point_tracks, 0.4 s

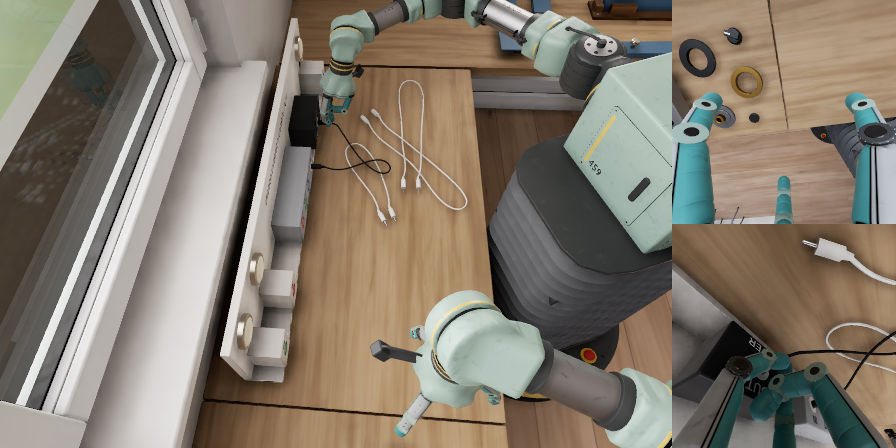R -12 -290 1245, -16 67 72, 35 72 -59, 6, tips 0 -1 141, -18 -10 95, -9 7 148. L 150 238 666, 4 51 86, -29 -82 50, 142, tips 0 82 147, 71 -41 147, -71 -41 147. Base. Camera 1690, -4 -51 -86
0: (337.8, 79.2, 1.159)
1: (329.0, 115.6, 1.253)
2: (332.3, 121.2, 1.237)
3: (0.000, -0.001, 0.141)
4: (-0.018, -0.010, 0.095)
5: (-0.009, 0.007, 0.148)
10: (450.4, 363.9, 0.563)
11: (415.4, 332.3, 0.706)
12: (459.5, 441.7, 0.625)
13: (0.000, 0.082, 0.147)
14: (0.071, -0.041, 0.147)
15: (-0.071, -0.041, 0.147)
base: (0.000, 0.000, 0.000)

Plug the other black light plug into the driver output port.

0: (335.5, 78.8, 1.157)
1: (327.1, 115.7, 1.250)
2: (329.8, 120.4, 1.237)
5: (-0.005, 0.001, 0.145)
10: (450.2, 364.2, 0.563)
11: (415.3, 332.4, 0.706)
12: (459.4, 441.8, 0.625)
base: (0.000, 0.000, 0.001)
